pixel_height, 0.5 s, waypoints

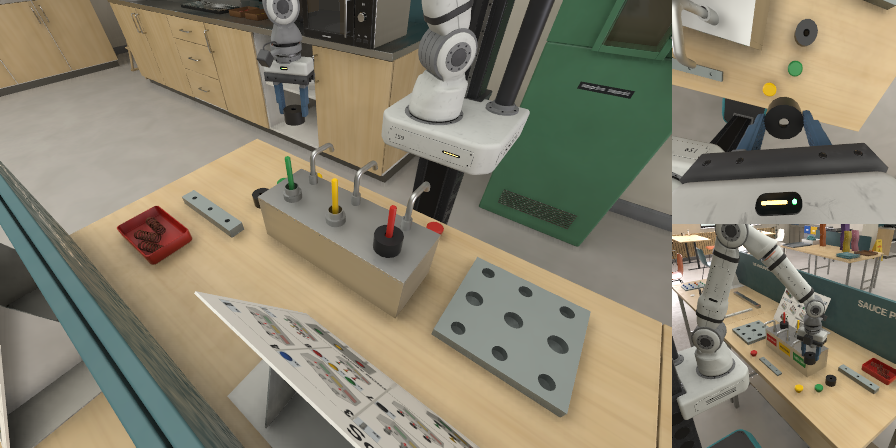R -115 329 762, 0 100 0, -95 0 31, 52. Base. Camera 556, -1 70 72, 100 2 0

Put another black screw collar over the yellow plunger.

R302102279499466500490 B500500500
